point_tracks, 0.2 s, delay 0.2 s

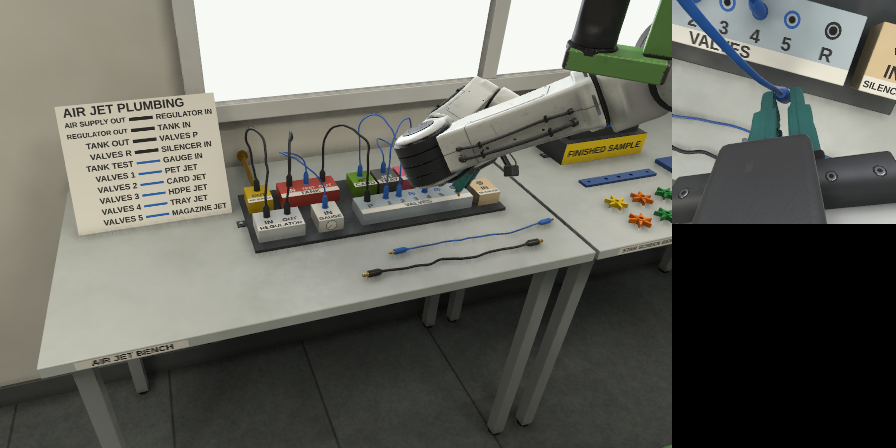R 304 -99 1278, -26 61 75, 74 -37 56, 13. Base. Camera 755, 2 -82 -57
0: (484.0, 146.2, 1.188)
1: (456.7, 184.3, 1.269)
2: (464.9, 179.9, 1.287)
base: (0.000, 0.000, 0.000)

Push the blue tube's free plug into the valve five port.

0: (481.5, 145.8, 1.251)
1: (444.7, 174.0, 1.327)
2: (447.3, 170.6, 1.341)
base: (0.000, 0.000, 0.001)
